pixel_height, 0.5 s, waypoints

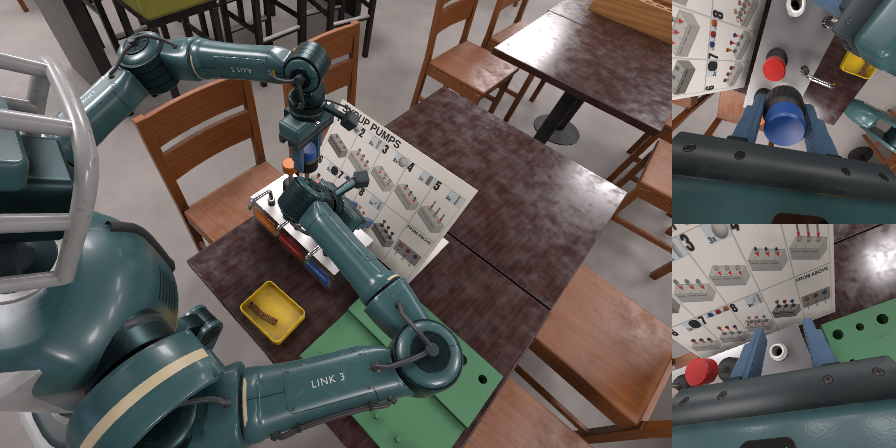R 97 613 452, 58 71 41, 58 -1 -81, 44. L -20 544 540, 1 100 0, -59 1 -81, 44. Base. Camera 850, 6 82 57, 100 -7 0

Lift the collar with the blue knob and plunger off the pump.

R349216194500500501500 L279145304500500501490 B500500500
